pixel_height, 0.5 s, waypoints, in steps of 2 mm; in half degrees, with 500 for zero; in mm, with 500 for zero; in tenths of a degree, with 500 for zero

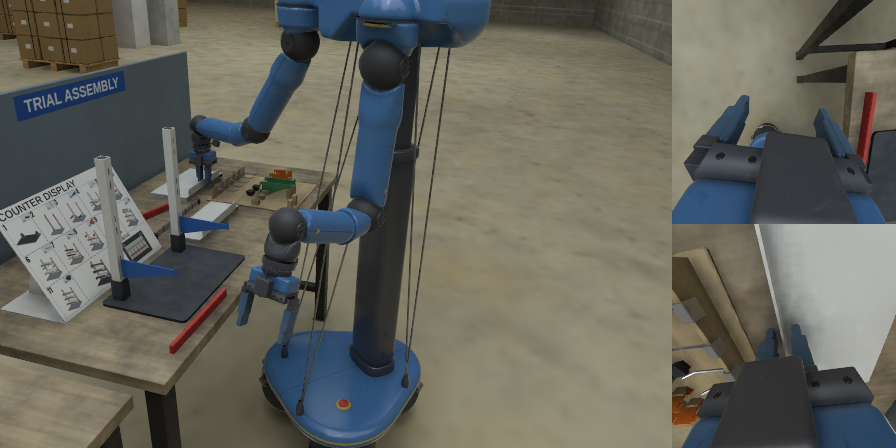R -483 765 1982, 1 100 0, -96 1 26, 22. L -122 677 920, -20 94 -28, -87 -4 49, 94. Base. Camera 1537, 2 42 91, 100 -4 0

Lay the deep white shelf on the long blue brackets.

R203180386500500500478 L262327430 B500500500
